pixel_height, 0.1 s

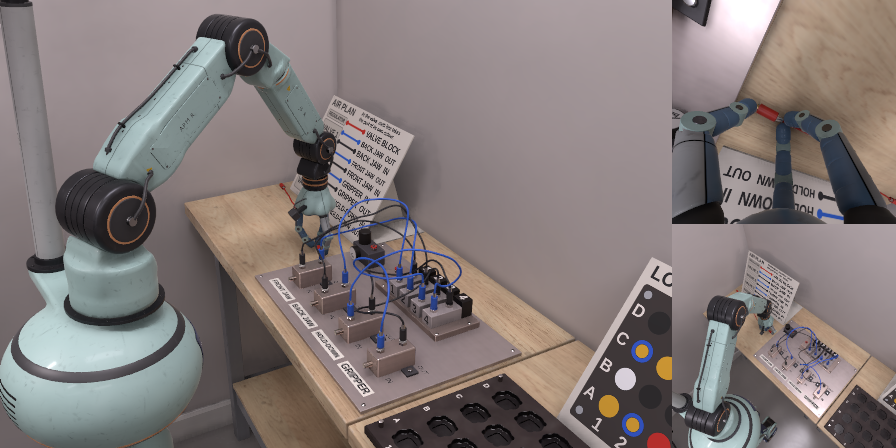R -62 741 1423, -2 100 5, -49 -5 87, 25, tips 0 -43 147, 8 4 147, -9 4 147. Camera 755, -1 44 90, 100 2 0

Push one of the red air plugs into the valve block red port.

R315241014500500500507t500500501i505504499m496504499
